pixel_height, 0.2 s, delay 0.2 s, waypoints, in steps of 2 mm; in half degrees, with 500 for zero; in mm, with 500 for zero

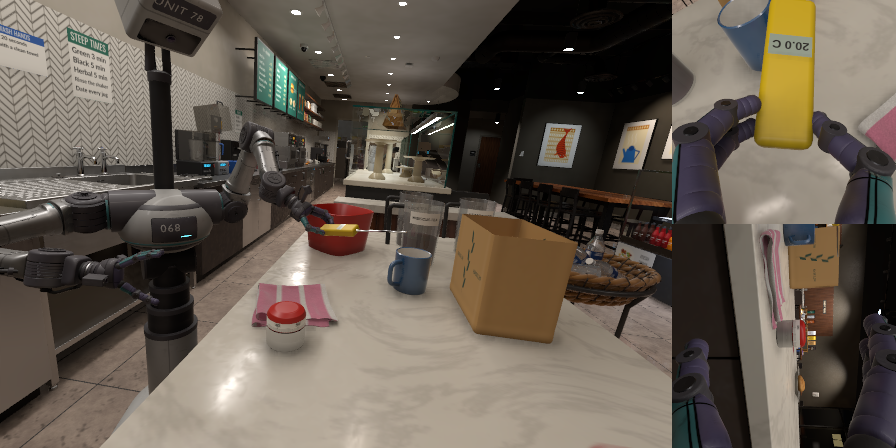R -322 255 545, 98 10 17, 10 -99 2, 83, tips 0 -50 96, 8 49 97, -8 49 97. L -11 178 729, 83 48 -28, -48 35 -81, 26, tips 0 19 95, 8 -18 96, -8 -18 96. Camera 1176, 2 22 97, 100 -8 0

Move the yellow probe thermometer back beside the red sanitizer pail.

R154277461500499500500t500500500i500500500m500500500 L315230492482472512486t500470483i500525488m500524489
